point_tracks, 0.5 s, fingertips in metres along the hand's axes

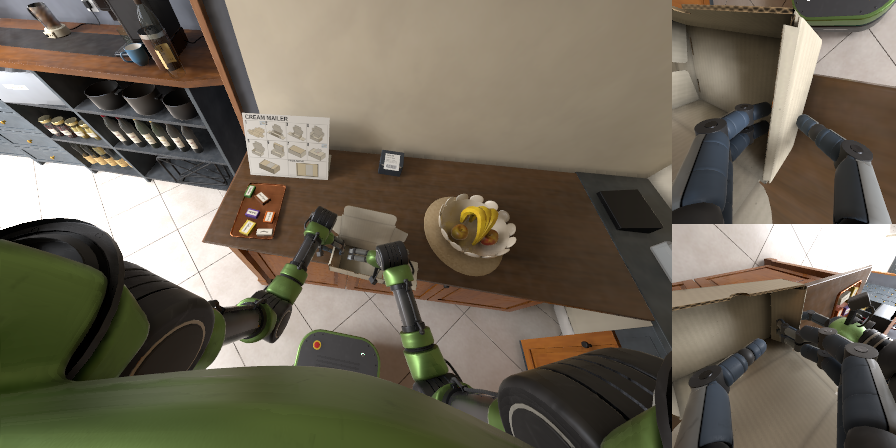R 79 125 855, -59 5 81, -77 -36 -53, 37, tips 0 -29 145, 12 26 147, -12 26 146. L 0 112 967, 46 54 71, -87 11 48, 28, tips 0 22 145, 12 -22 147, -12 -23 147. Base. Camera 924, 0 -51 -86
0: (379.7, 258.7, 0.758)
1: (361.2, 258.4, 0.871)
2: (350.3, 254.2, 0.840)
3 thumb: (0.000, -0.029, 0.145)
4 index: (0.012, 0.026, 0.147)
5 middle: (-0.012, 0.026, 0.146)
10: (320.8, 235.4, 0.882)
11: (330.1, 249.7, 0.978)
12: (339.8, 249.1, 0.956)
13 thumb: (0.000, 0.022, 0.145)
14 index: (0.012, -0.022, 0.147)
15 middle: (-0.012, -0.023, 0.147)
base: (0.000, 0.000, 0.000)

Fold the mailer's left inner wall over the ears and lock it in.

0: (401.8, 257.0, 0.748)
1: (391.4, 259.6, 0.868)
2: (378.1, 255.7, 0.856)
3 thumb: (0.000, -0.028, 0.145)
5 middle: (-0.012, 0.026, 0.147)
10: (325.1, 235.0, 0.872)
11: (330.8, 249.0, 0.973)
12: (340.6, 249.1, 0.956)
13 thumb: (0.000, 0.021, 0.145)
15 middle: (-0.012, -0.020, 0.146)
